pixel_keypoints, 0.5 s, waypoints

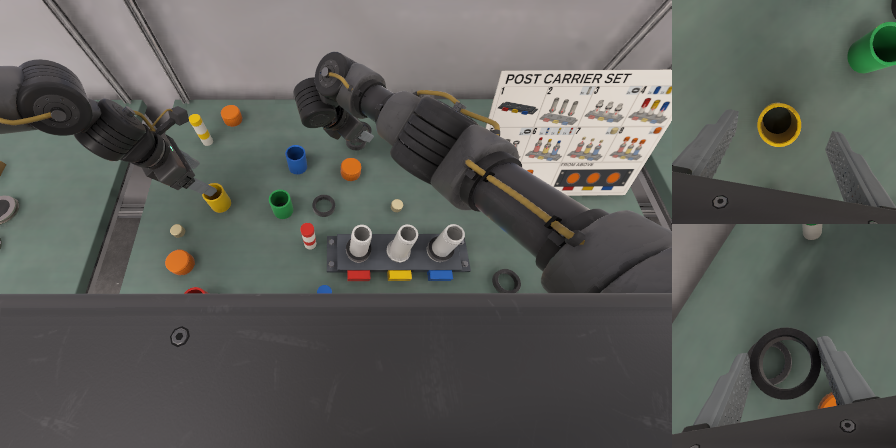R 62 -244 790, 50 -2 86, 60 73 -33, 58. L -302 -106 686, 28 21 94, 58 74 -34, 78. Base. Camera 713, 0 -41 -91

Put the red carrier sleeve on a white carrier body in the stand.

R500339495515346493531371498 L321395494375452495356407495 B400500500
